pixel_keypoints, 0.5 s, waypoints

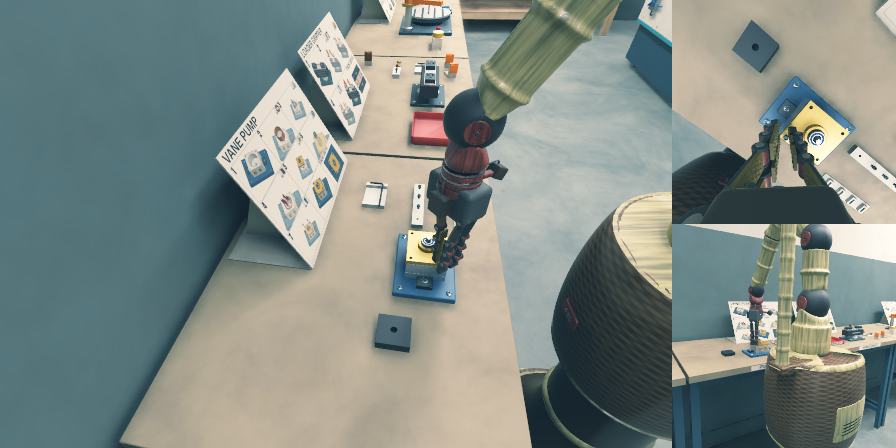R 200 62 711, 4 74 67, -51 -56 65, 13. Camera 613, -4 -74 -67

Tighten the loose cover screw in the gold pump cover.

R621464518616544519605532513
